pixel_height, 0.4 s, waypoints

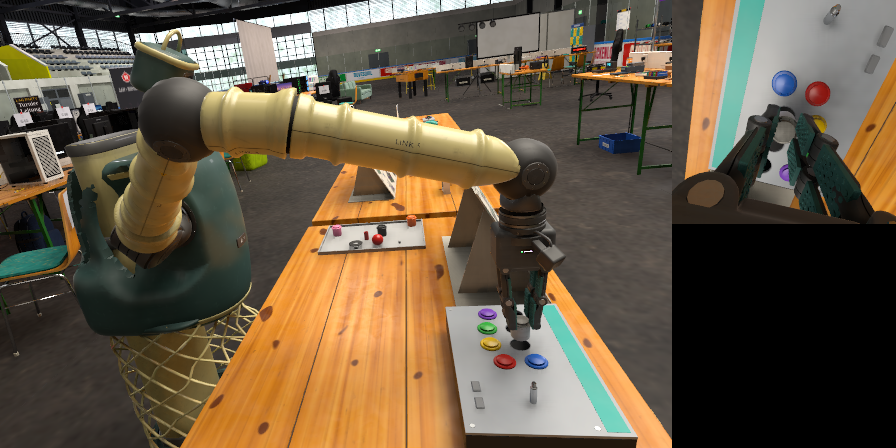R 244 396 575, 1 100 -1, -99 1 15, 21. Base. Camera 515, -5 34 94, 99 13 0

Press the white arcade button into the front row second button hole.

R520313115500500500491 B500500500
